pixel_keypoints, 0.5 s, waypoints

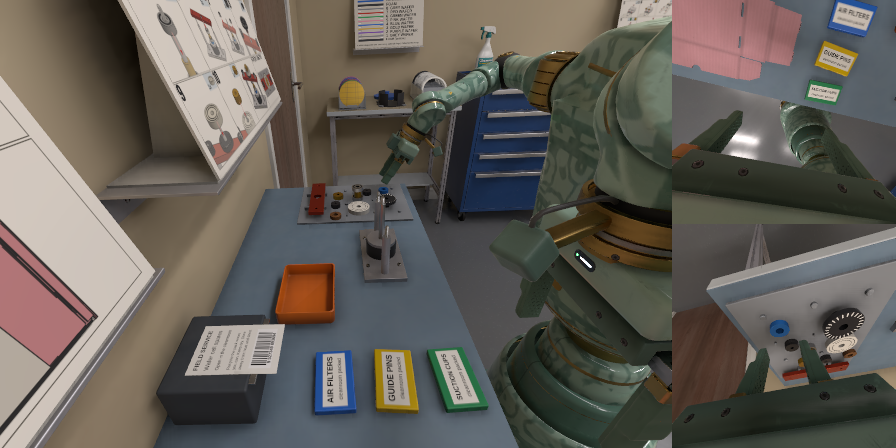R 142 -140 926, -47 75 47, -1 53 -85, 43. L 194 114 268, 5 85 53, -1 -53 85, 110. Base. Camera 434, -4 -85 -53

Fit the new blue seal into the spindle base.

R568392524 L791526500 B500500500
